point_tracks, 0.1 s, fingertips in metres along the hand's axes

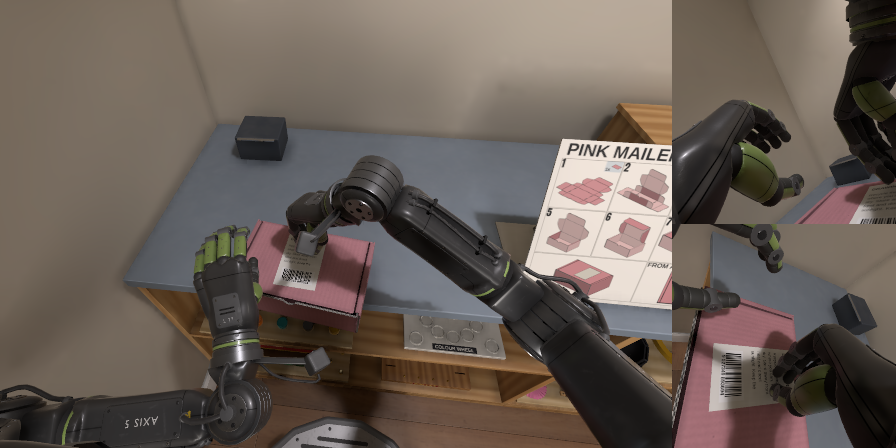R -47 39 577, 0 64 77, -77 -49 41, 7, tips 15 37 124, 21 58 125, 4 58 125, -12 59 122, -28 61 109. L -142 40 504, -11 -47 88, 19 86 48, 41, tips 15 -19 124, 21 -75 125, 4 -75 125, -13 -76 122, -28 -77 109. Base. Head 6 50. Camera 575, 0 -64 -77
0: (304.9, 198.3, 0.485)
1: (314.9, 248.1, 0.572)
2: (304.2, 240.6, 0.583)
3 thumb: (0.015, 0.037, 0.124)
4 index: (0.021, 0.058, 0.125)
5 middle: (0.004, 0.058, 0.125)
6 ring: (-0.012, 0.059, 0.122)
7 little: (-0.028, 0.061, 0.109)
10: (233.0, 299.3, 0.399)
11: (252.2, 263.5, 0.519)
12: (239.7, 232.2, 0.490)
13 thumb: (0.015, -0.019, 0.124)
14 index: (0.021, -0.075, 0.125)
15 middle: (0.004, -0.075, 0.125)
16 ring: (-0.013, -0.076, 0.122)
17 little: (-0.028, -0.077, 0.109)
base: (0.000, 0.000, 0.000)
head: (0.103, 0.873)

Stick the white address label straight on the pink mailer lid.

0: (304.7, 206.5, 0.494)
1: (315.0, 254.7, 0.580)
2: (303.9, 246.6, 0.592)
3 thumb: (0.015, 0.035, 0.124)
4 index: (0.021, 0.059, 0.126)
5 middle: (0.004, 0.059, 0.125)
6 ring: (-0.012, 0.060, 0.122)
7 little: (-0.028, 0.062, 0.109)
10: (232.1, 299.3, 0.399)
11: (250.6, 263.7, 0.519)
12: (238.1, 232.3, 0.489)
17 little: (-0.028, -0.078, 0.109)
